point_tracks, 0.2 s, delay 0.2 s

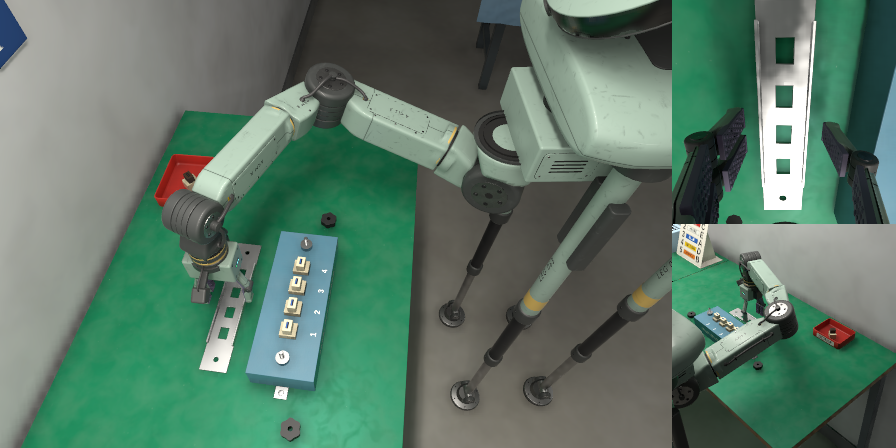R -208 132 901, 2 58 81, 99 10 -9, 68. Base. Camera 857, -2 -58 -81
0: (212.4, 259.0, 0.804)
1: (204.9, 288.8, 0.905)
2: (249.2, 293.9, 0.897)
base: (0.000, 0.000, 0.000)

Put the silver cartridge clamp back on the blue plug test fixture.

0: (217.5, 268.1, 0.828)
1: (209.1, 296.1, 0.930)
2: (252.3, 301.2, 0.922)
